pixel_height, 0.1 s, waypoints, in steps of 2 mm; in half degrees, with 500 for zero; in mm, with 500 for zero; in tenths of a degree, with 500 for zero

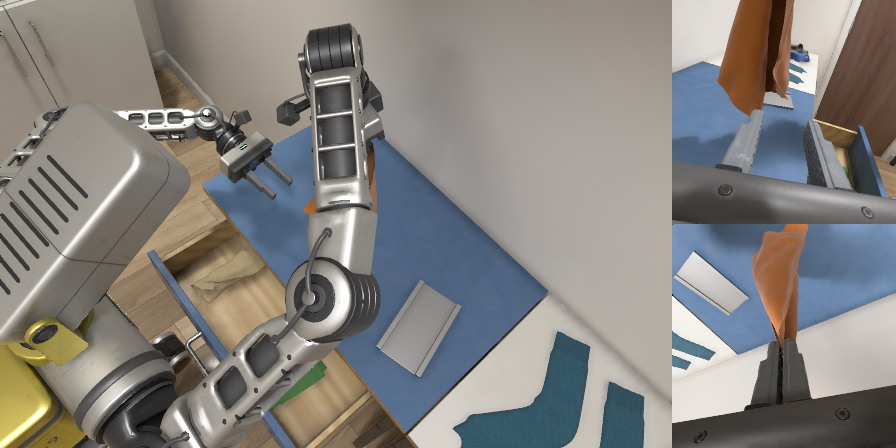R 102 562 495, 31 94 16, -46 0 89, 2. L -32 796 572, 76 15 -64, -65 0 -76, 39. Base. Camera 1789, 9 85 52, 99 -11 0

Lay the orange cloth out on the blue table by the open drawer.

R360145613500500500501 L282191497500500500500 B500500500
